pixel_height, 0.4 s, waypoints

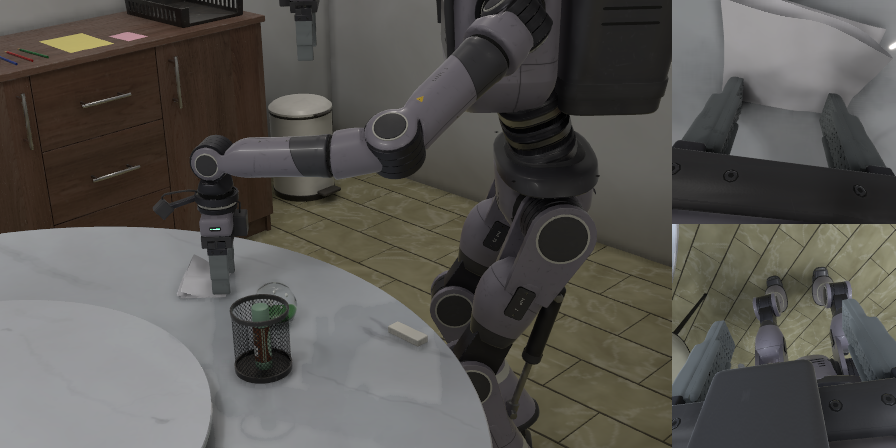R -70 454 1826, 0 100 0, 3 0 100, 94. L -213 748 1477, -1 100 0, 0 0 100, 66. Camera 762, -1 41 91, 100 4 0

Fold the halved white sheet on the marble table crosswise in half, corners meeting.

R306046307500500500500 L221252056499500499501
